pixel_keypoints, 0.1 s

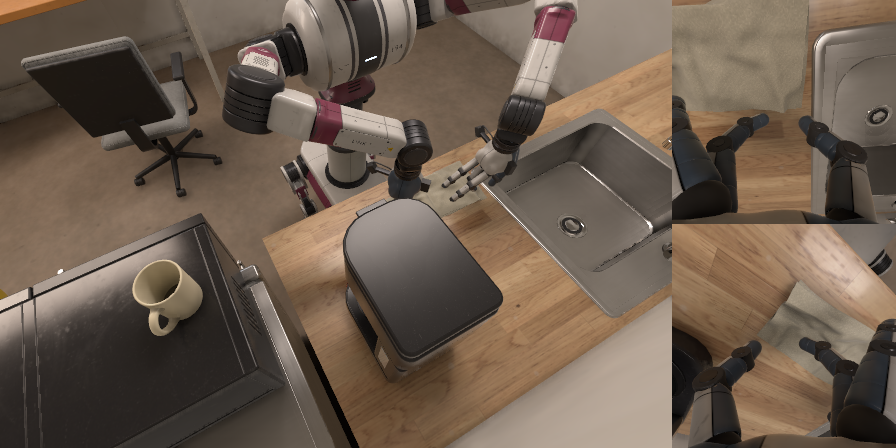R 167 -45 888, 5 50 86, 40 -80 44, 44, tips 0 -36 145, 23 101 131, 0 26 147, -23 99 133. L 394 -107 906, 4 51 86, 96 -27 11, 34, tips 0 26 145, 23 -103 129, 0 -25 147, -23 -103 129. Camera 1723, -5 -51 -86

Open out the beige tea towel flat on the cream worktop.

R568438513560491514566467509t500502500i500502499m500495499r500503497 L657402518649442516634450516t500500500i500500500m500500500r500500500
